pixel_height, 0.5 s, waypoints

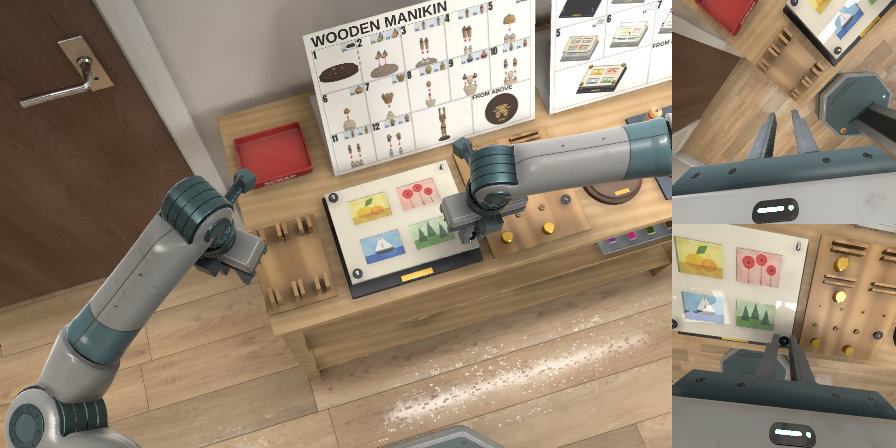R 187 1163 412, 0 100 0, 96 0 28, 18. L -211 1041 312, 0 100 0, 91 0 -40, 29. Base. Camera 1233, -5 94 35, 100 5 0

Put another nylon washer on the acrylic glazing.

R470237057500500500493 B500500500
